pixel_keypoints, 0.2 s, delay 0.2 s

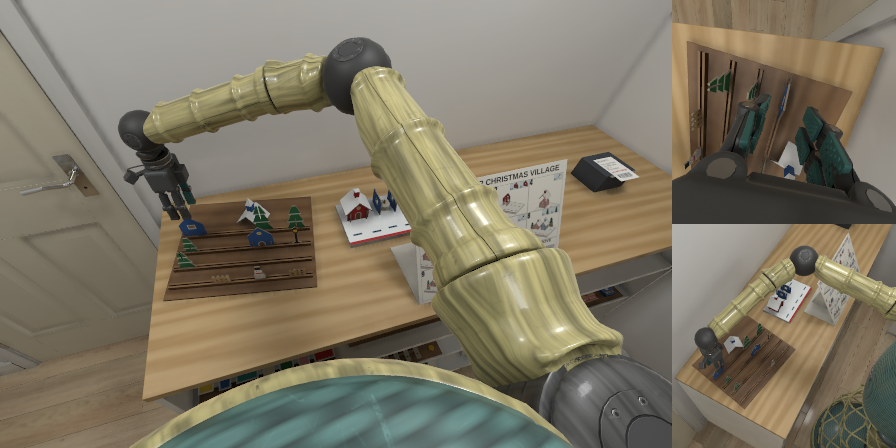R -417 -47 846, 0 66 75, -9 -75 66, 45. Base. Head -24 49. Camera 741, 0 -66 -75

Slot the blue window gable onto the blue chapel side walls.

R329425507344489507350463506 B500500500 E500500
